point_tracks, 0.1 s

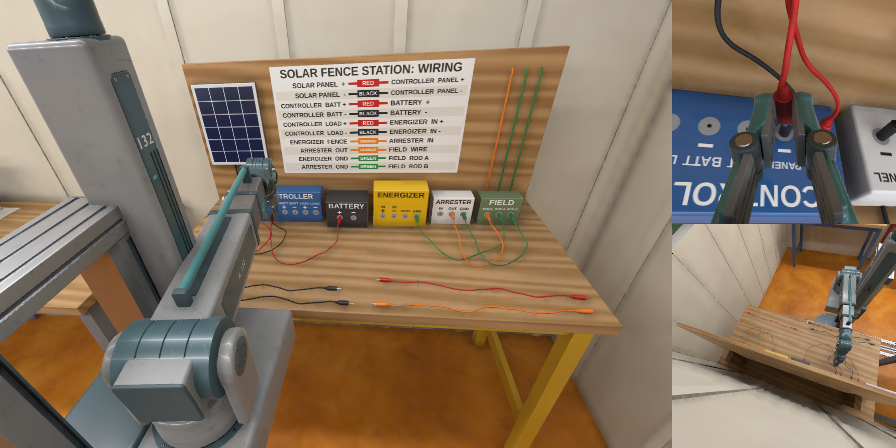R -226 -30 1148, -1 57 82, -99 12 -9, 11. Base. Camera 673, -5 -84 -54
0: (265.1, 192.4, 1.050)
1: (275.3, 214.0, 1.150)
2: (266.3, 215.0, 1.147)
base: (0.000, 0.000, 0.000)

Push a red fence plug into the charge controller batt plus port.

0: (271.2, 191.9, 1.079)
1: (281.5, 213.5, 1.176)
2: (276.0, 213.6, 1.178)
